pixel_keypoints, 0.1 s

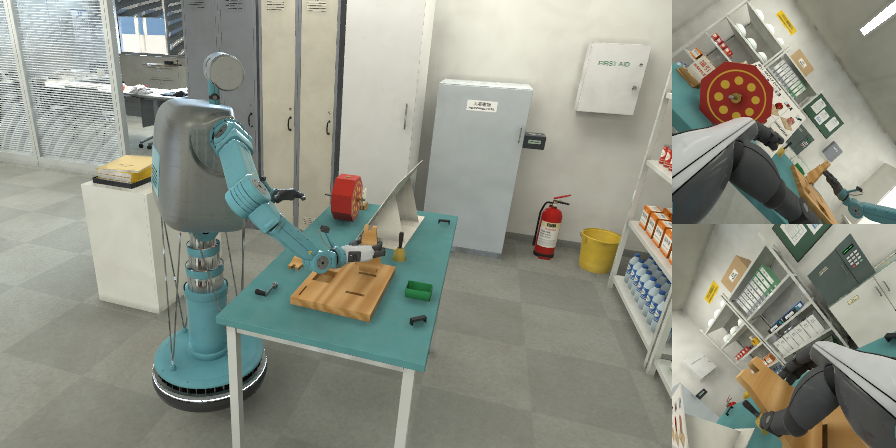R 108 64 1509, 34 -24 91, 94 17 -30, 51, tips 15 13 124, 21 76 126, 4 80 126. L -202 -114 2001, 13 25 -96, -99 9 -11, 96, tips 15 12 123, 21 -106 124, 4 -106 125. Base. Camera 756, 4 -93 -37

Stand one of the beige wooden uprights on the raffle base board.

R521543501524525499541530502t501526495i499484497m500488497 L451451500 B500500500
